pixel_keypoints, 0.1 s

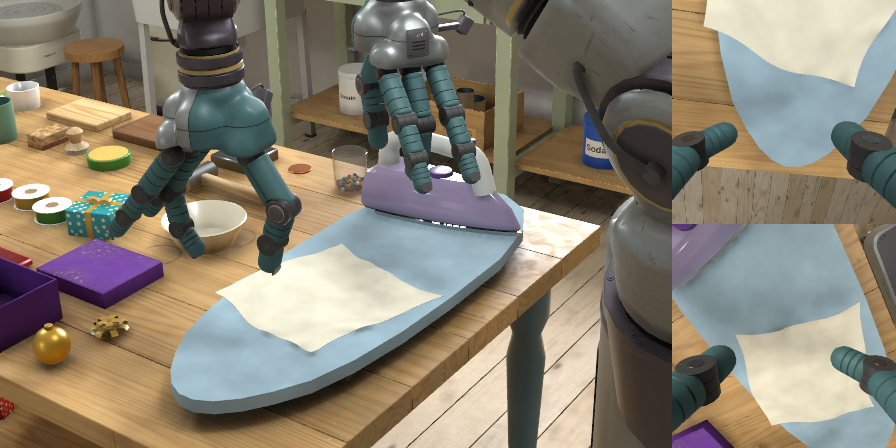R 89 -115 1672, 3 89 46, 39 41 -83, 93, tips 0 -62 232, 37 164 207, 0 59 234, -37 164 206. L -142 30 1504, 6 91 41, 87 16 -47, 92, tips 0 61 232, 37 -163 208, 0 -59 234, -37 -163 208. Camera 866, -4 -90 -43

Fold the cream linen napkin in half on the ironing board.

R552296497535392495572429499t500501500i500500501m500500501r500500500 L392404509434541504371513514t500500500i500498499m500499500r500498499
